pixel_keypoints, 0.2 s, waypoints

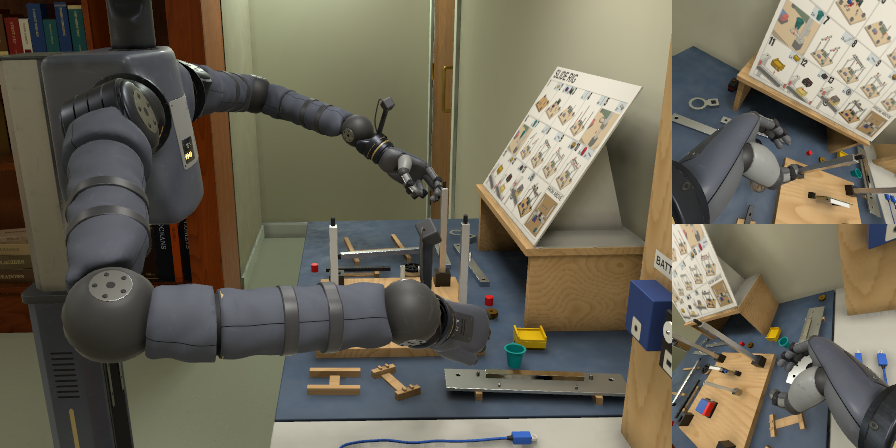R 152 140 929, -16 19 97, 97 19 13, 36, tips 15 22 124, 24 72 125, 6 73 125, -10 40 66, -21 39 60. L 188 -67 1382, 21 71 -67, -89 -14 -43, 33, tips 15 -23 124, 24 -71 126, 6 -70 125, -10 -41 66, -21 -39 60. Base. Camera 1362, -2 -95 -30

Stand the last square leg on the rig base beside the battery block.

R636638501589640501623649500t500500500i500499501m500499500r500501499l500500500 L567390500576446506593452508t500500500i500501500m500499500r500500500l499500499 B500500500
